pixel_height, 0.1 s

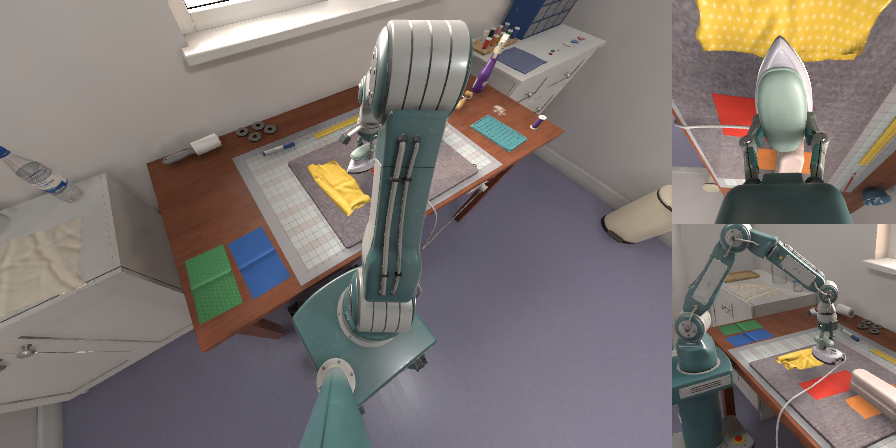R 98 542 576, 0 100 -1, -63 1 77, 39. Base. Camera 665, 0 88 48, 100 0 0

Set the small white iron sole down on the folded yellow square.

R350150124501494500490 B500500500
